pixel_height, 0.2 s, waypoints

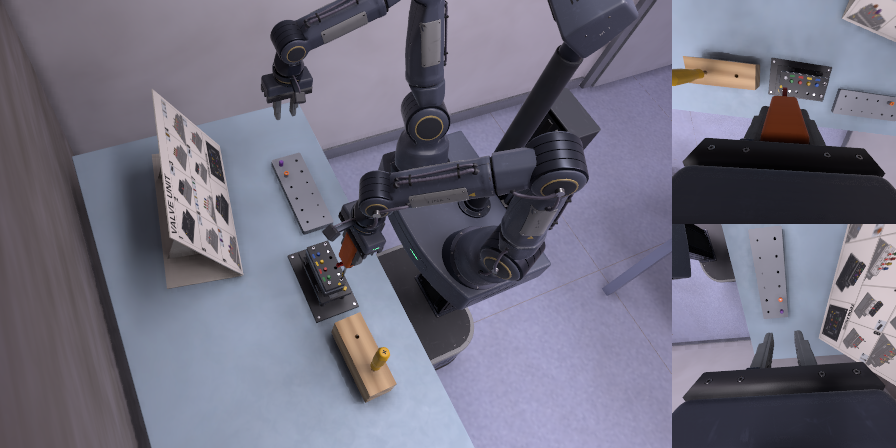R 7 1067 915, 0 100 0, -91 0 -41, 29. L 171 1087 554, -6 100 -3, -45 0 89, 42. Base. Camera 1349, 11 86 49, 99 -12 0

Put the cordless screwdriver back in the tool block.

R284111282500500500500 L351251258501501499490 B500500500
